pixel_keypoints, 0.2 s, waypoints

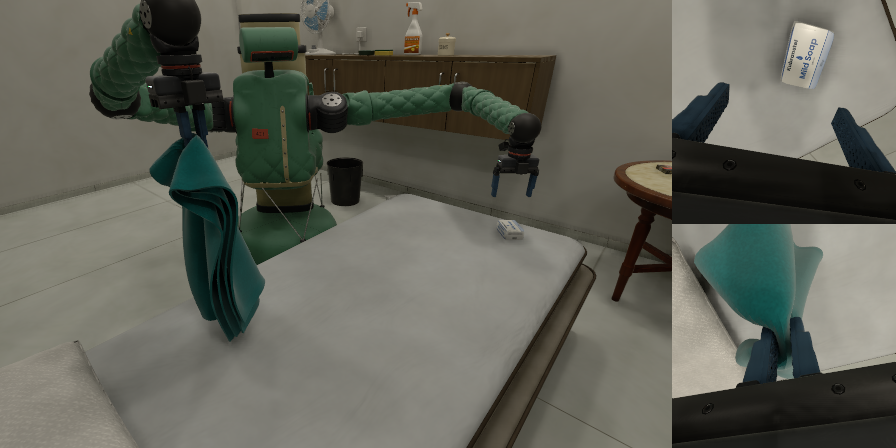R -256 -144 681, 2 90 44, 74 -31 60, 14. L 571 -102 1209, 2 90 44, 100 0 -5, 100. Camera 614, -2 -90 -44

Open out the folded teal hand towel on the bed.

R348283507355388509369384504 L680398500
